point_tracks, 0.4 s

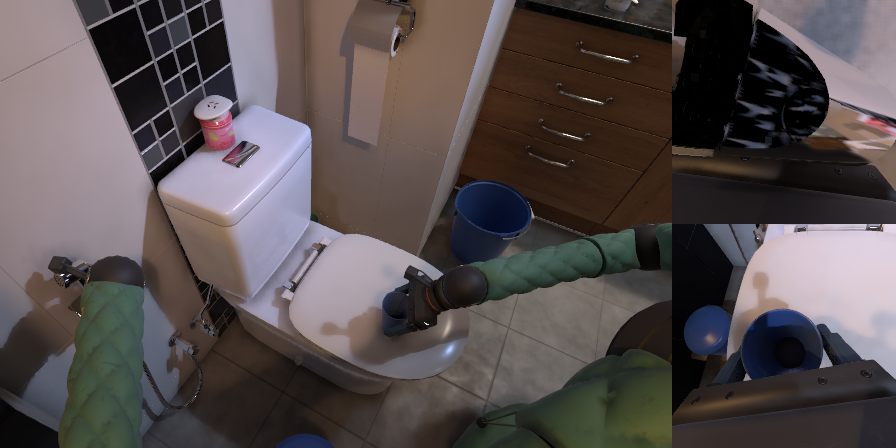R 133 216 1003, -65 41 63, 14 -76 64, 88. L -480 146 837, -59 24 77, 48 -67 57, 46. Camera 1409, 3 -64 -77
0: (430.0, 297.9, 0.927)
1: (388.9, 333.6, 0.968)
2: (391.4, 293.3, 1.037)
10: (105.6, 288.3, 0.744)
11: (108.8, 283.4, 0.856)
12: (82.5, 308.5, 0.818)

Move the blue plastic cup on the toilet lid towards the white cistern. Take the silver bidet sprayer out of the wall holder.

0: (430.3, 298.1, 0.926)
1: (389.3, 329.7, 0.975)
2: (391.3, 296.8, 1.030)
10: (105.5, 288.1, 0.744)
11: (99.9, 291.6, 0.842)
12: (91.9, 299.2, 0.831)
